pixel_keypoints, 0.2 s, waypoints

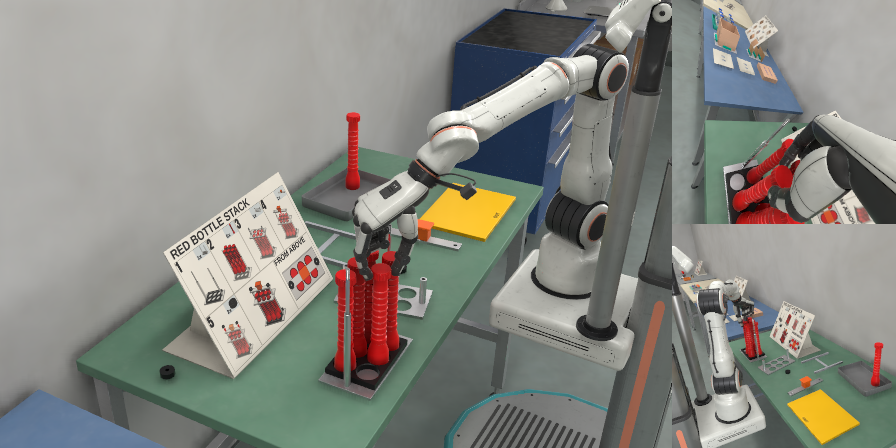R 90 89 1480, -2 87 50, -96 13 -26, 19, tips 22 39 176, 22 95 178, 9 64 89, -14 61 79, -31 59 72. Base. Camera 1052, 0 -87 -49

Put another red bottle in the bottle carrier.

R548477497555555498534560497t500498500i500502500m500500500r500500500l501500500
